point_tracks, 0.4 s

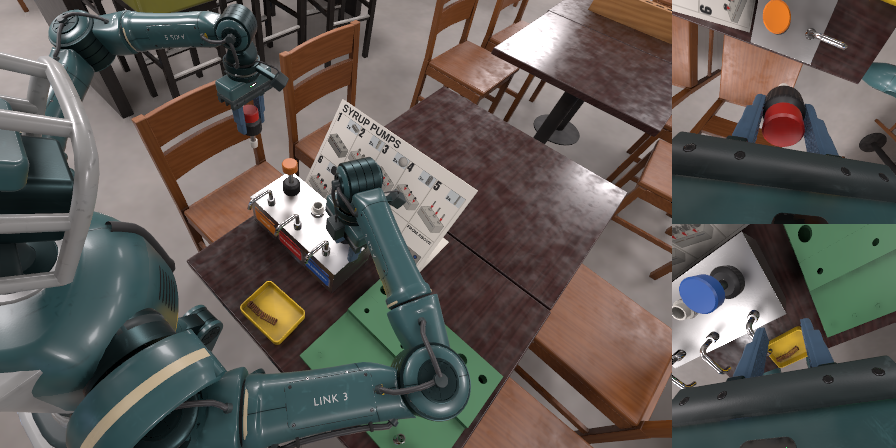R 21 46 734, -7 56 83, 51 73 -45, 40. L -192 -230 807, -7 57 82, -62 61 -48, 44. Base. Camera 850, 7 -57 -82
0: (351.7, 211.2, 0.635)
1: (337.9, 234.6, 0.748)
2: (353.2, 256.8, 0.721)
10: (242.7, 72.7, 0.708)
11: (239.4, 128.2, 0.791)
12: (260.2, 114.7, 0.822)
base: (0.000, 0.000, 0.000)

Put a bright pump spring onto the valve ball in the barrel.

0: (379.4, 275.6, 0.585)
1: (359.9, 290.8, 0.697)
2: (377.3, 316.9, 0.670)
10: (242.6, 72.6, 0.708)
11: (241.0, 127.0, 0.793)
12: (258.6, 115.6, 0.819)
